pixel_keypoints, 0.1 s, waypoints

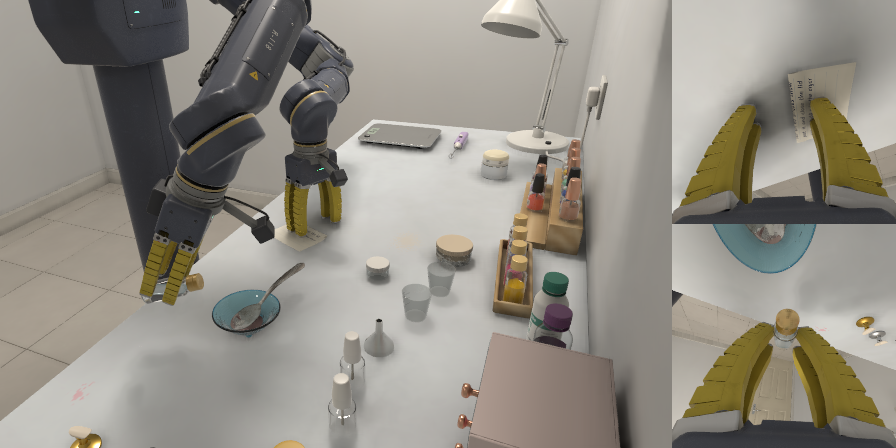R -231 80 671, -42 78 47, -4 50 -86, 25. L -44 0 1015, 2 88 47, -76 32 -57, 67. Camera 481, -3 -88 -47

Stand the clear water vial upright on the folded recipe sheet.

R354429576361526575359547595 L475417501462509502493490499
